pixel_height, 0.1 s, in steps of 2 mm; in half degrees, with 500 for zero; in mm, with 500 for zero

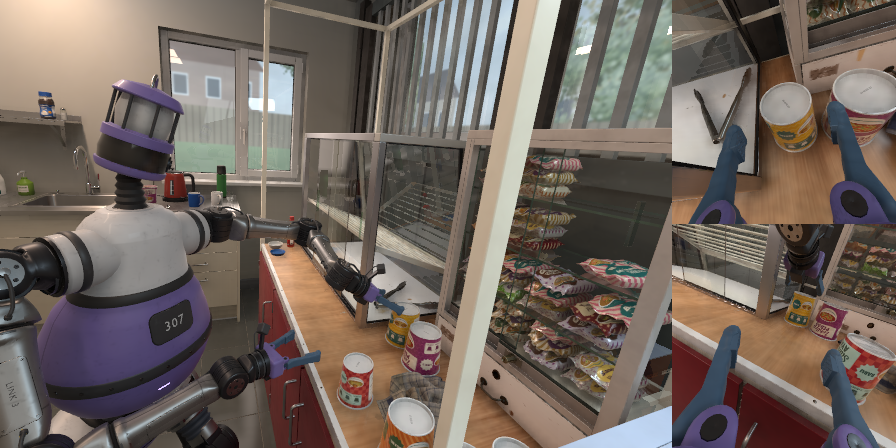R -49 539 750, 74 4 68, 68 0 -74, 100. L 210 478 921, 81 50 31, 36 0 -93, 100. Camera 1427, 2 25 97, 100 -8 0

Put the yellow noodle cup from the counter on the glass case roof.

R302345444 L392302471
